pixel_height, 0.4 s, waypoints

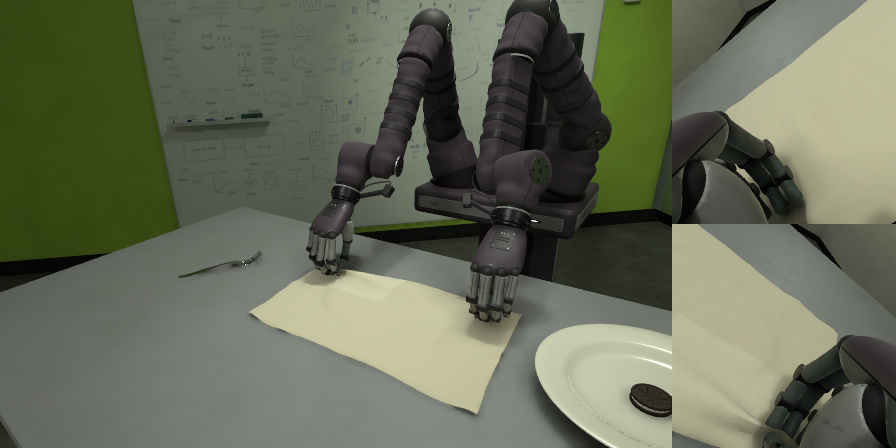R -14 420 825, 0 100 -1, -59 -1 -81, 0, tips 16 38 136, 20 53 138, 4 55 138, -13 55 136, -27 58 120. L 243 417 638, 0 100 0, 60 0 80, 17, tips 15 -25 140, 21 -57 140, 4 -57 141, -12 -58 136, -27 -60 121. Camera 432, -2 36 93, 100 5 0

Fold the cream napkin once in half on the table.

R339268011500500500499t500508498i499493499m500495500r500496500l500496500 L484308012500500500486t500493500i500508500m500508500r500508500l500508500
